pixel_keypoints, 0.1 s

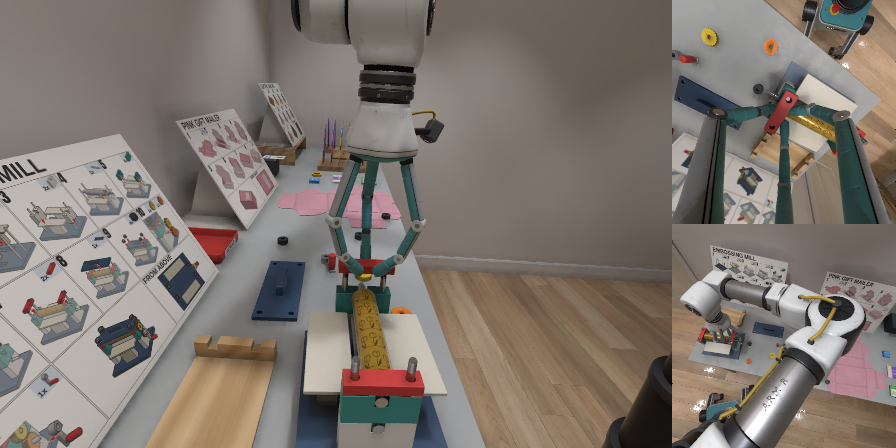R 41 54 450, -6 92 38, 3 39 -92, 20, tips 0 -20 199, 12 8 198, -12 8 198. Base. Camera 364, 5 -92 -38

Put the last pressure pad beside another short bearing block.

R539438508528562492530576523t500510497i500494499m499494499 B500500500
